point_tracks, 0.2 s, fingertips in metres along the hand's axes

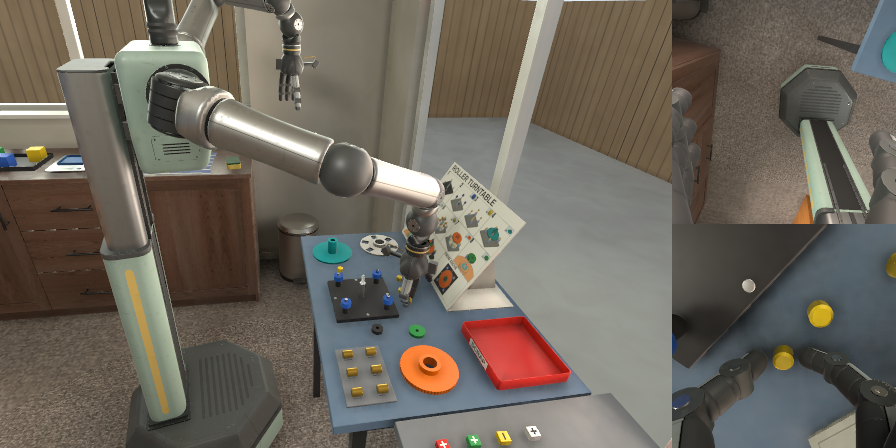R 199 198 1059, -4 88 48, 51 -39 77, 22, tips 0 -22 144, 23 102 129, 0 19 146, -23 100 131. L -149 -421 1329, -4 87 48, 34 47 -82, 126, tips 0 76 145, 23 -74 147, 0 -74 147, -23 -74 147. Base. Camera 696, 4 -87 -48
0: (414.4, 259.2, 1.002)
1: (405.2, 300.2, 1.043)
2: (410.9, 291.8, 1.076)
3 thumb: (0.000, -0.022, 0.144)
4 index: (0.023, 0.102, 0.129)
5 middle: (0.000, 0.019, 0.146)
6 ring: (-0.023, 0.100, 0.131)
10: (290.7, 61.7, 1.271)
11: (296.8, 104.2, 1.269)
12: (286.2, 95.3, 1.388)
13 thumb: (0.000, 0.076, 0.145)
14 index: (0.023, -0.074, 0.147)
15 middle: (0.000, -0.074, 0.147)
16 ring: (-0.023, -0.074, 0.147)
base: (0.000, 0.000, 0.000)

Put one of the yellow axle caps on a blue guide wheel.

0: (414.3, 259.7, 1.003)
1: (405.2, 300.7, 1.044)
2: (410.9, 292.3, 1.076)
3 thumb: (0.000, -0.020, 0.145)
4 index: (0.023, 0.103, 0.129)
5 middle: (0.000, 0.017, 0.147)
6 ring: (-0.023, 0.103, 0.129)
10: (290.8, 61.8, 1.271)
11: (296.9, 104.3, 1.269)
12: (286.4, 95.3, 1.388)
